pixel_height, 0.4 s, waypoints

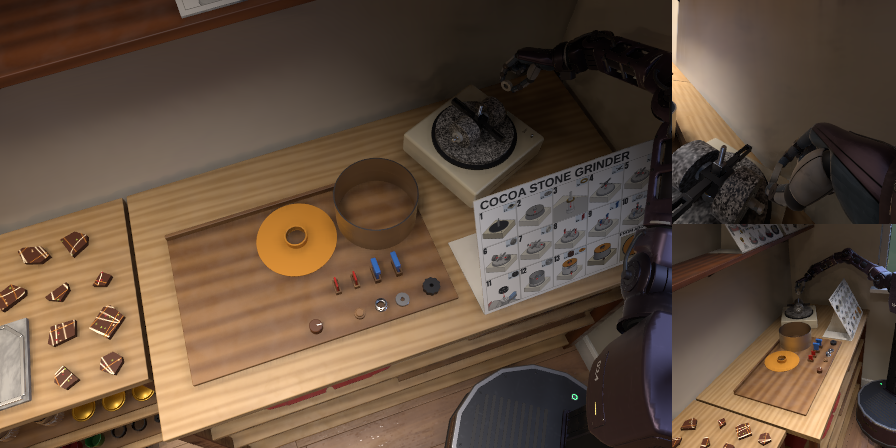R 338 952 869, -44 89 -10, -66 -25 71, 13, tips 13 22 104, 13 56 105, 5 38 54, -8 36 48, -18 35 44. Base. Camera 1156, -6 88 47, 100 7 0

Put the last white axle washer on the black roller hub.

R510083188491505502487t500507499i501492498m500500499r500500499l501500499 B500500500
